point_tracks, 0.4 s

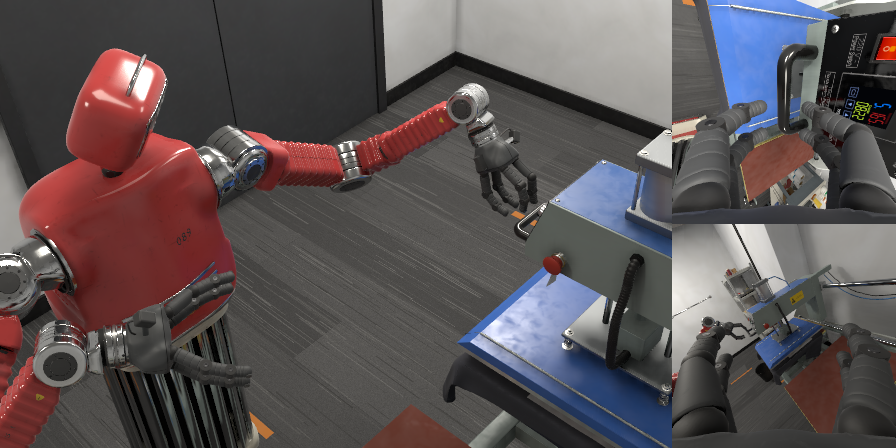R -148 151 1173, 96 -11 25, 22 85 -48, 126, tips 18 -74 147, 18 74 147, -18 74 147, -18 -74 147. L 383 -42 1718, 47 87 16, 51 -12 -85, 38, tips 18 27 147, 18 -27 147, -18 -27 147, -18 27 147. Camera 2280, -8 -77 -63
0: (146.9, 340.0, 1.143)
1: (224.2, 283.0, 1.208)
2: (240.5, 375.7, 1.138)
3: (0.018, -0.074, 0.147)
4: (0.018, 0.074, 0.147)
5: (-0.018, 0.074, 0.147)
6: (-0.018, -0.074, 0.147)
10: (491.7, 152.7, 1.699)
11: (526.7, 200.9, 1.694)
12: (507.5, 204.8, 1.743)
13: (0.018, 0.027, 0.147)
14: (0.018, -0.027, 0.147)
15: (-0.018, -0.027, 0.147)
16: (-0.018, 0.027, 0.147)

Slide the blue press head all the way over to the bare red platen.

0: (147.2, 340.2, 1.143)
1: (224.5, 283.1, 1.208)
2: (240.7, 375.9, 1.138)
10: (501.4, 171.9, 1.706)
11: (533.6, 220.5, 1.708)
12: (519.5, 222.9, 1.743)
13: (0.018, 0.018, 0.147)
14: (0.018, -0.018, 0.147)
15: (-0.018, -0.018, 0.147)
16: (-0.018, 0.018, 0.147)
